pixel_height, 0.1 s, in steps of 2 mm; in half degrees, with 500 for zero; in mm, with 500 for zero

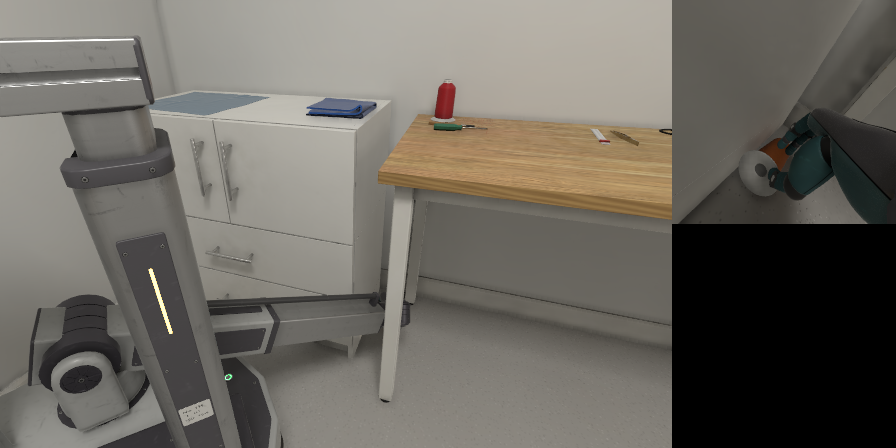R 157 930 997, -17 94 31, 13 -29 95, 30, tips 15 25 122, 21 70 123, 4 70 122, -13 71 120, -27 72 108. Camera 1013, 0 49 87, 100 1 0

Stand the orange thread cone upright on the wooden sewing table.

R379313037500500500501t500500500r500501500
